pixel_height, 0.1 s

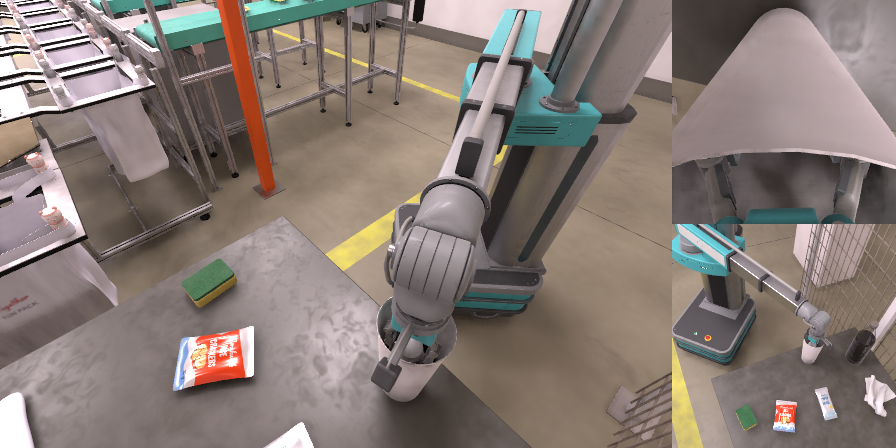R 93 469 212, 0 100 0, -86 0 50, 46. Camera 593, -2 70 71, 100 3 0

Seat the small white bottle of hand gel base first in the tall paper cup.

R411339149500500500499
